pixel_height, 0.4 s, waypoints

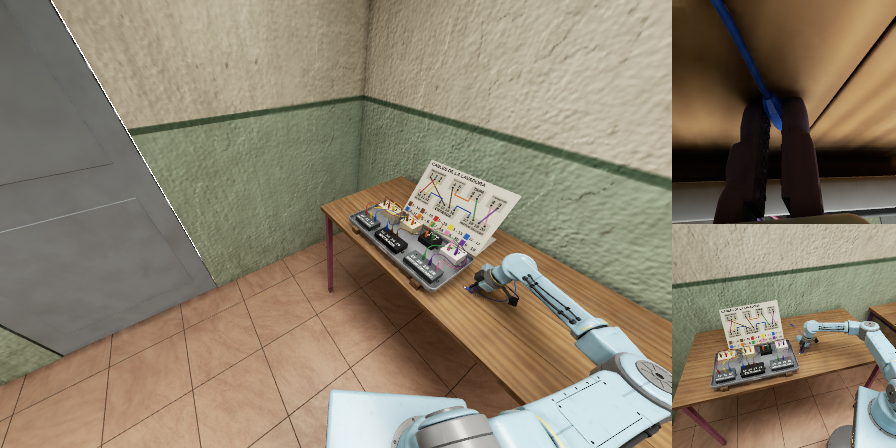R 519 739 489, -29 94 19, -54 1 -84, 9. Base. Camera 755, 0 65 76, 100 0 0

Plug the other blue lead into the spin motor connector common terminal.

R472289014499500500515 B500500500
